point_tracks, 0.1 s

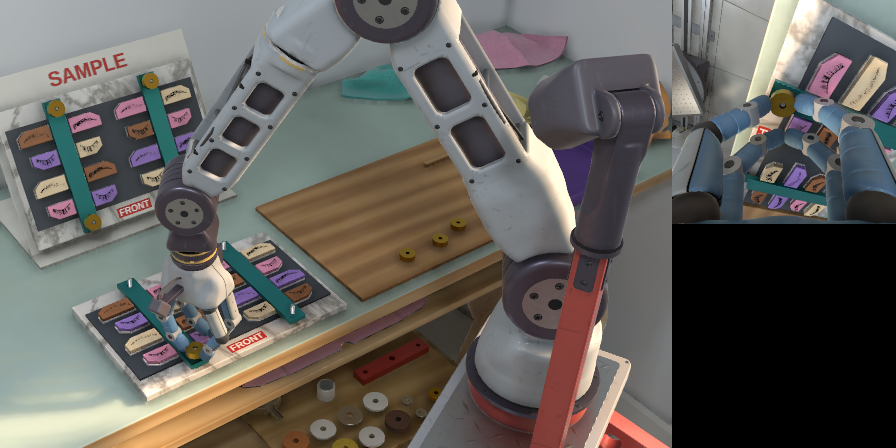R -185 158 1478, -1 77 63, -87 -32 37, 19, tips 18 -18 146, 18 17 146, -18 6 143, -18 -6 143. Base. Camera 1051, 5 -81 -59
0: (195.1, 272.6, 1.402)
1: (212.9, 342.5, 1.471)
2: (189.2, 332.4, 1.485)
3: (0.018, -0.018, 0.146)
4: (0.018, 0.017, 0.146)
5: (-0.018, 0.006, 0.143)
6: (-0.018, -0.006, 0.143)
base: (0.000, 0.000, 0.000)

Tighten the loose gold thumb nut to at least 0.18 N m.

0: (197.7, 274.4, 1.399)
1: (209.3, 345.9, 1.465)
2: (201.6, 335.2, 1.482)
3: (0.018, -0.009, 0.143)
4: (0.018, 0.002, 0.141)
5: (-0.018, 0.002, 0.141)
6: (-0.018, -0.002, 0.141)
